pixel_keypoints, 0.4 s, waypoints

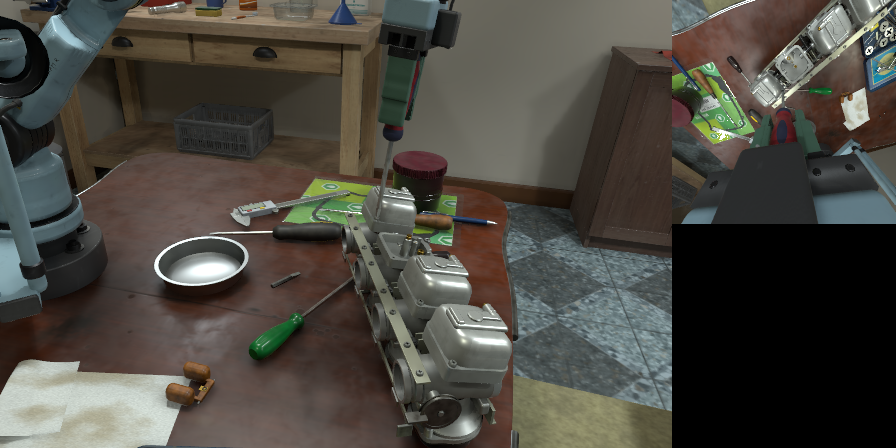R 71 -131 589, -15 89 42, -34 36 -87, 31. Camera 424, 3 -88 -48

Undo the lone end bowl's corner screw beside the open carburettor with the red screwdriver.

R581167504548326489572340515
